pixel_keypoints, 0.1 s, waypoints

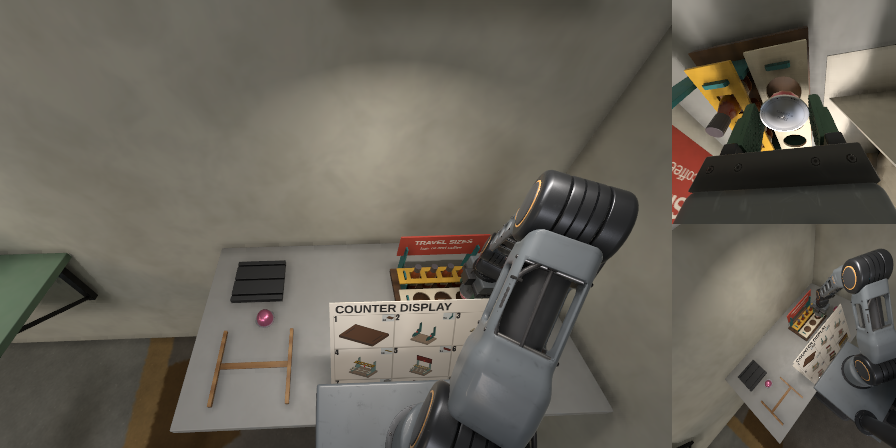R 381 185 821, -1 64 77, 4 77 -64, 56. Base. Camera 1620, 0 -68 -73

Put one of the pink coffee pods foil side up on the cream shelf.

R650565505629582501637614508 B500500500
